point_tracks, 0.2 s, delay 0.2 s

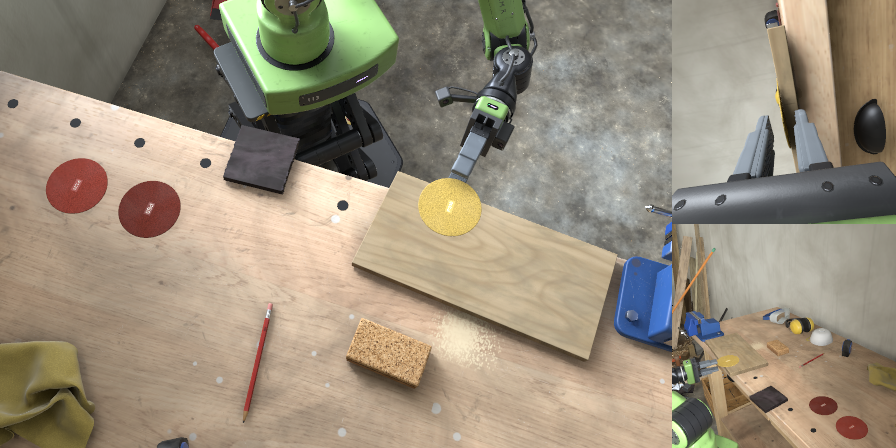R 201 -82 1006, -47 82 -32, 0 37 93, 25. Camera 923, 0 -37 -93
0: (488.0, 115.5, 1.044)
1: (461.9, 166.0, 0.984)
2: (456.7, 178.5, 1.027)

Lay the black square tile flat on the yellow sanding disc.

0: (491.4, 108.4, 1.049)
1: (465.8, 158.2, 0.989)
2: (460.4, 170.9, 1.031)
